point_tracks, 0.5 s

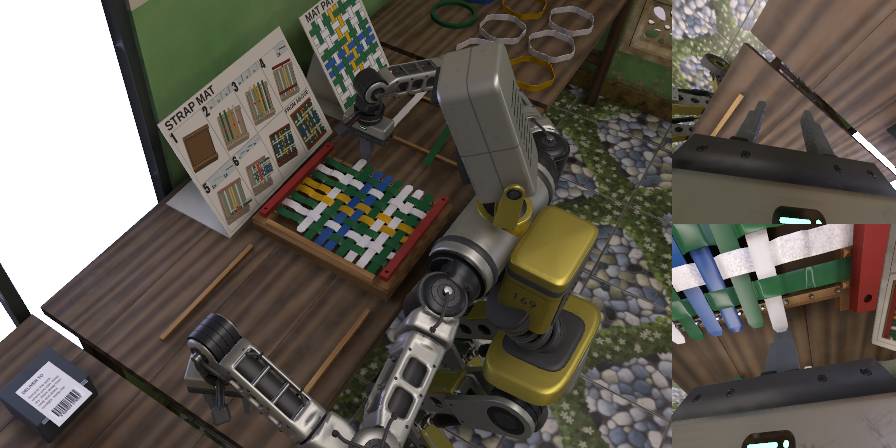R 74 -164 1669, 0 65 76, -83 -42 36, 0. L -180 307 1187, 0 65 76, -99 -8 7, 50. Base. Camera 1206, 0 -65 -76
0: (367.8, 116.2, 1.578)
1: (369.4, 156.4, 1.666)
2: (362.3, 153.2, 1.673)
10: (220.7, 368.1, 1.096)
11: (209.6, 400.7, 1.190)
12: (249.8, 404.8, 1.185)
base: (0.000, 0.000, 0.000)

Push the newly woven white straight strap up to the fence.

0: (365.4, 118.5, 1.573)
1: (367.2, 158.7, 1.660)
2: (360.0, 155.4, 1.667)
